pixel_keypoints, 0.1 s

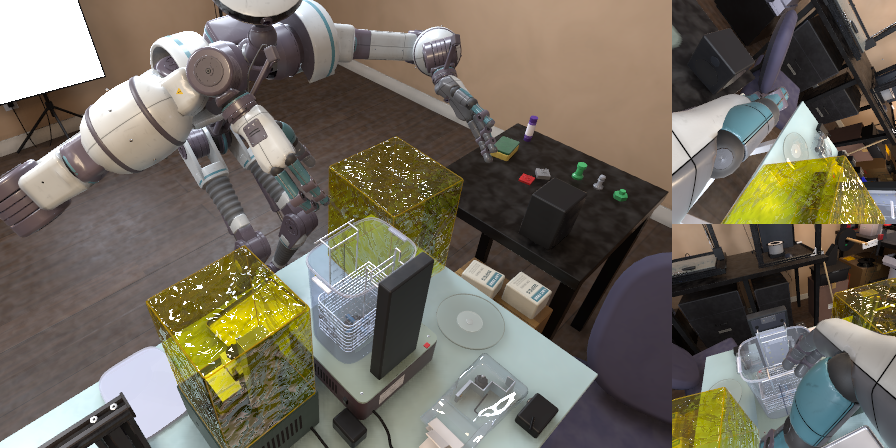R -44 -86 910, 57 45 69, 20 73 -65, 90, tips 21 4 154, 29 115 155, 6 115 154. L 280 -230 1204, -46 76 -45, -82 -57 -11, 35, tips 72 -128 91, 38 -177 120, 6 -189 125. Camera 934, 1 -74 -68

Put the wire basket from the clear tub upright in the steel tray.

R445376485477417482489462487t500510500i500490500m500489500 L627315500603352501618370500t500500500i500500500
